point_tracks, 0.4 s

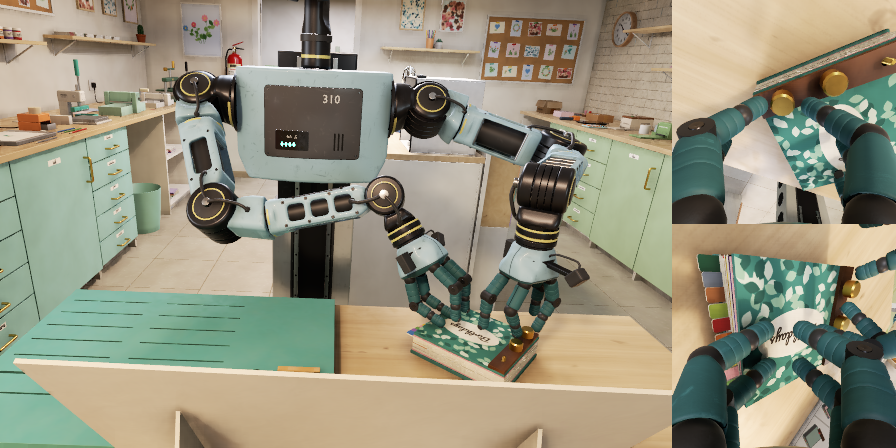R 190 146 759, 48 87 -11, 63 -43 -65, 14, tips 19 -15 131, 19 15 131, -19 15 131, -19 -15 131. L 293 155 737, -5 94 33, -90 10 -42, 26, tips 18 21 131, 19 -21 131, -19 -56 131, -19 56 131. Base. Camera 441, 4 -94 -33
0: (413.8, 247.4, 0.772)
1: (442.0, 314.2, 0.770)
2: (458.3, 307.9, 0.748)
3: (0.019, -0.015, 0.131)
4: (0.019, 0.015, 0.131)
5: (-0.019, 0.015, 0.131)
6: (-0.019, -0.015, 0.131)
10: (531.8, 250.6, 0.697)
11: (507.1, 322.4, 0.727)
12: (528.0, 316.8, 0.747)
13: (0.018, 0.021, 0.131)
14: (0.019, -0.021, 0.131)
15: (-0.019, -0.056, 0.131)
16: (-0.019, 0.056, 0.131)
base: (0.000, 0.000, 0.000)

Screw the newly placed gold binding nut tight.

0: (413.2, 252.5, 0.774)
1: (436.9, 320.6, 0.778)
2: (461.0, 311.8, 0.745)
3: (0.020, -0.031, 0.134)
5: (-0.019, 0.015, 0.132)
6: (-0.019, -0.033, 0.135)
10: (529.5, 254.8, 0.684)
11: (518.2, 332.7, 0.702)
12: (512.6, 317.4, 0.745)
